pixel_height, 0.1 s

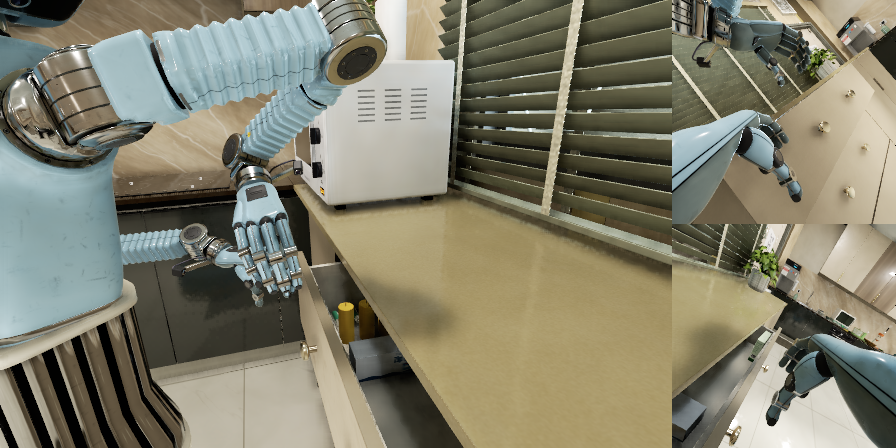R -88 239 504, 18 98 -2, 23 -7 -97, 81, tips 16 40 127, 25 138 127, 6 138 127, -12 139 123, -28 141 106. L -154 376 665, 42 88 -21, -79 47 39, 81, tips 16 -40 127, 25 -138 127, 6 -138 127, -11 -138 122, -27 -141 106. Camera 482, -1 31 95, 100 4 0

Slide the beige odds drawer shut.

R287268243500500500499t500499500i500500500m500500500r500500500l500499500 L290291106500499500499t500501500i500499500m500501500r500500500l496497499
